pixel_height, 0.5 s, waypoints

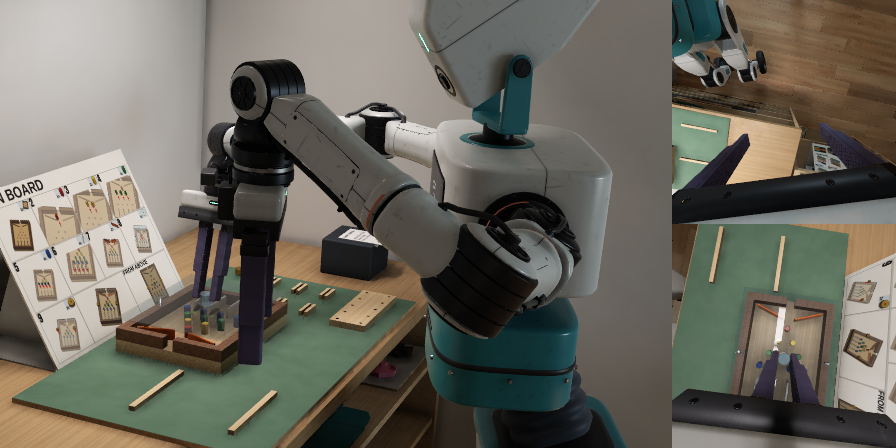R -176 642 1789, -9 97 -24, -93 0 37, 21. L -58 444 1134, 0 100 0, -2 0 -100, 128. Base. Camera 733, 2 27 96, 100 -7 0

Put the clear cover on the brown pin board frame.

R207294086500499500479 L255327288 B499500500
